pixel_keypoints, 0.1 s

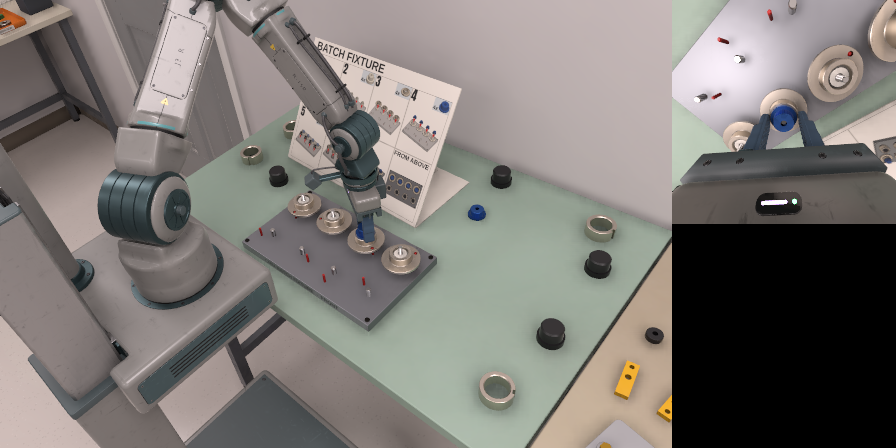R 59 8 1130, 12 72 68, -23 -65 73, 41. Base. Camera 850, -12 -72 -68

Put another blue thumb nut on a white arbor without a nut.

R523423487532509488523480488 B500500500
